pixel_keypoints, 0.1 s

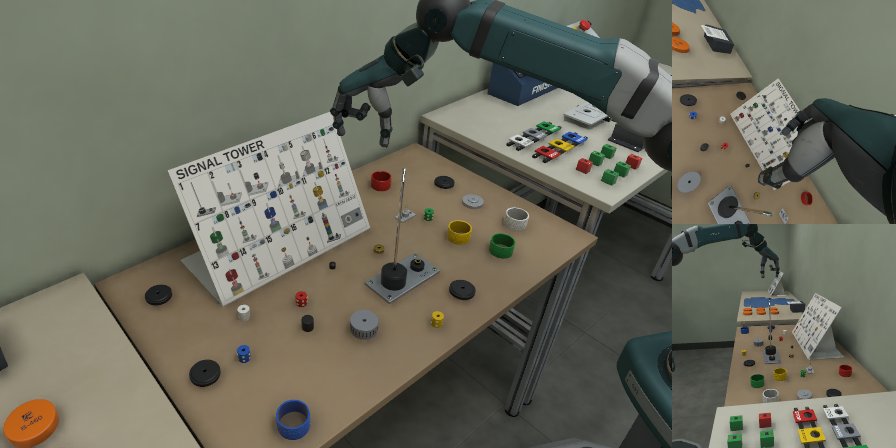R 41 -153 908, -1 80 60, -89 -28 36, 45, tips 15 4 125, 15 83 125, 6 44 75. Base. Camera 827, 1 -80 -61

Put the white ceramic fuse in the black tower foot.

R535277561545379558518367555t500508499i500488500m500500500
